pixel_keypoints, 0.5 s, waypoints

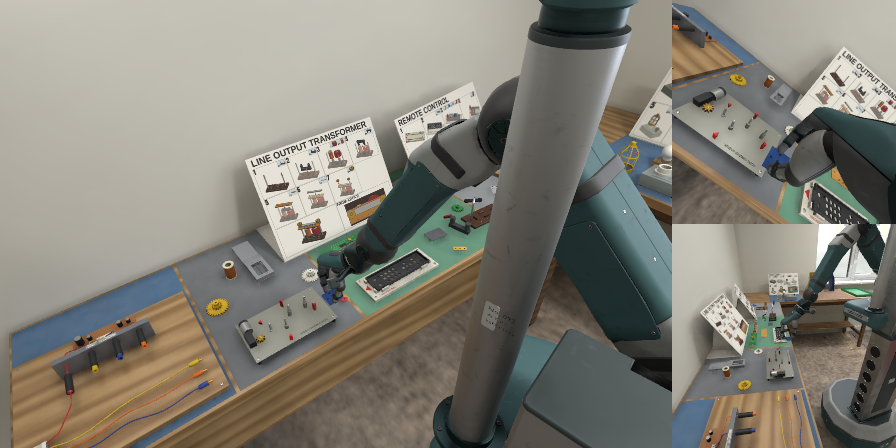R -11 153 910, -4 82 57, -55 -49 67, 9, tips 15 30 124, 16 64 125, 7 44 66. Base. Camera 785, -6 -79 -61

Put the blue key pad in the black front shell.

R504542484504610488499602482t500503499i500497499m500500500 B500500501
